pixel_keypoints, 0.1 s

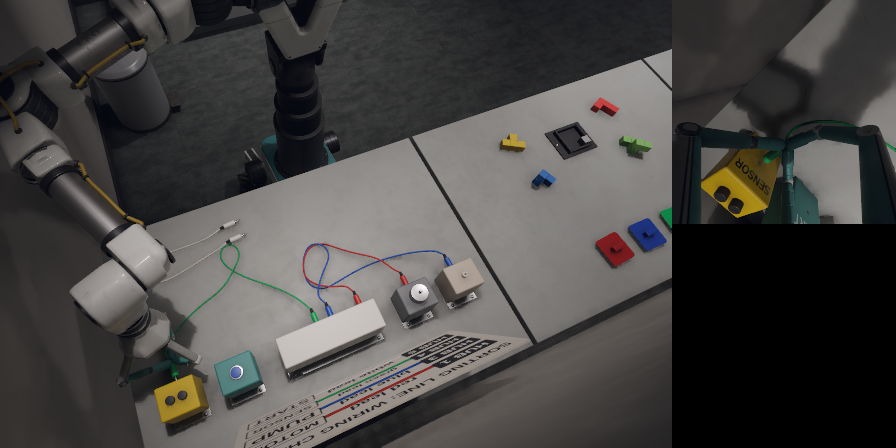R -316 284 848, 5 62 78, 71 -57 41, 2, tips 0 -6 164, 7 6 166, -2 7 166. Base. Camera 910, 5 -43 -90

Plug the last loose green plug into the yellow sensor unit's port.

R321685487340725490347716487t500510495i486490492m509489492 B500500500
